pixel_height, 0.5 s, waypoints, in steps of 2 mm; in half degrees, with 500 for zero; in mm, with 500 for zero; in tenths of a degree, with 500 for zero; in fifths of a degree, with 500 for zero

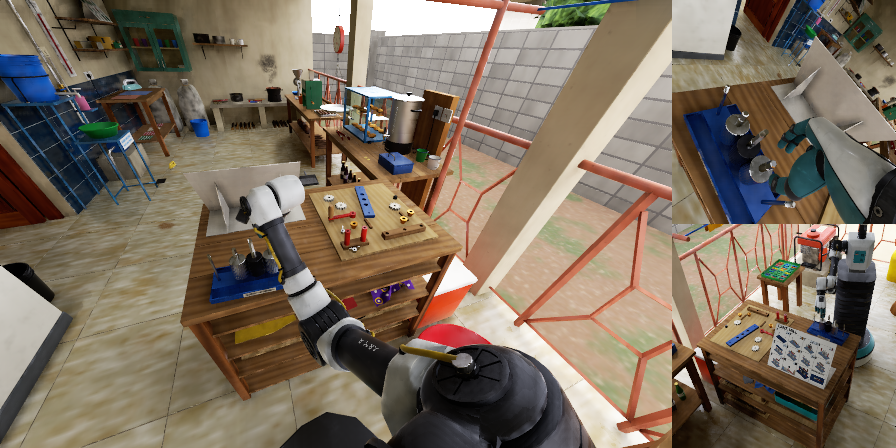R -191 460 510, 0 100 0, -72 0 69, 40, tips 15 20 124, 23 75 125, 6 75 125, -10 40 66, -21 39 59. Base. Head -40 36. Camera 1432, 2 62 79, 100 -3 0

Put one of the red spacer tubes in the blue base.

R306231476500499500484t500507499i500495499m500495499r500500499l500500500 B500500500
